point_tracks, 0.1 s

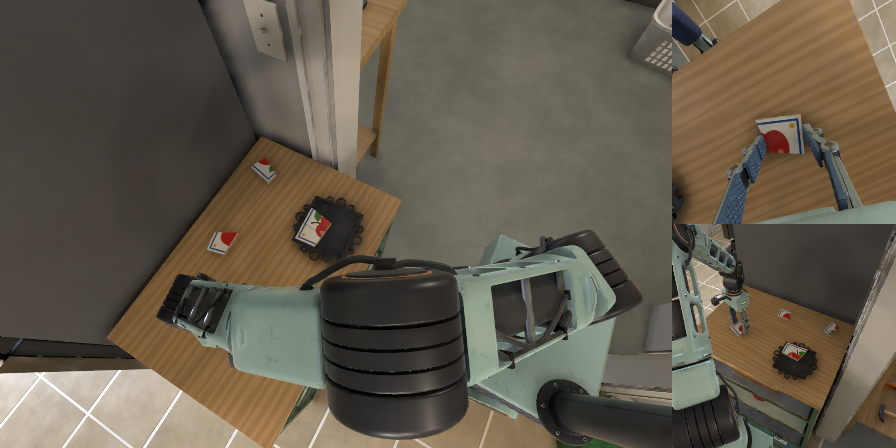R -200 224 726, 3 39 92, -69 67 -26, 64. Base. Camera 775, -3 -39 -92
0: (226.4, 316.8, 0.616)
1: (258.9, 310.0, 0.737)
2: (230.0, 338.3, 0.715)
base: (0.000, 0.000, 0.000)

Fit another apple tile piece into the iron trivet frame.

0: (231.2, 310.6, 0.602)
1: (258.7, 305.8, 0.724)
2: (231.8, 332.3, 0.701)
